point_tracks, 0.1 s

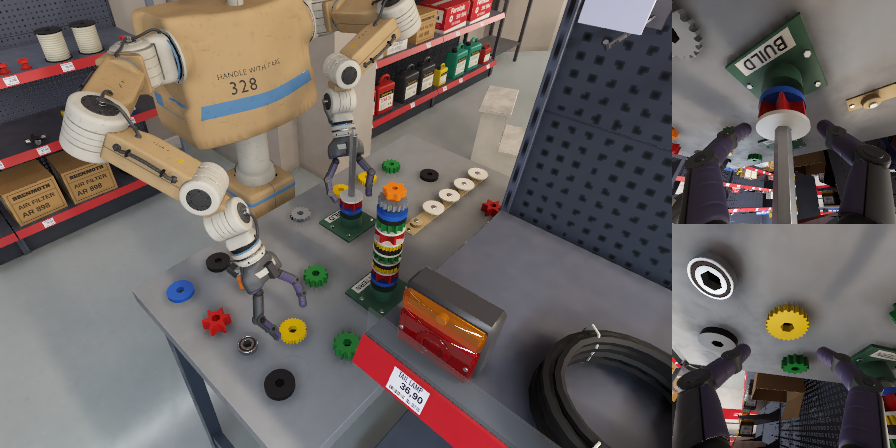R -94 185 859, 43 82 37, 50 -56 67, 74, tips 0 -46 146, 0 45 147. L 40 -77 1103, 14 97 20, 96 -18 22, 74, tips 0 45 146, 0 -45 147. Base. Camera 754, 1 -76 -65
0: (258.6, 268.5, 0.815)
1: (274.2, 332.5, 0.828)
2: (300.9, 299.6, 0.891)
3: (0.000, -0.046, 0.146)
4: (0.000, 0.045, 0.147)
10: (344.5, 146.3, 1.080)
11: (367.8, 190.2, 1.114)
12: (333.2, 196.2, 1.093)
13: (0.000, 0.045, 0.146)
14: (0.000, -0.045, 0.147)
base: (0.000, 0.000, 0.000)

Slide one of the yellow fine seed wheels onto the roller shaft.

0: (258.6, 268.5, 0.815)
1: (274.3, 332.5, 0.828)
2: (300.9, 299.7, 0.891)
10: (343.8, 144.5, 1.081)
11: (367.2, 188.4, 1.115)
12: (332.3, 194.4, 1.094)
13: (0.000, 0.046, 0.146)
14: (0.000, -0.046, 0.147)
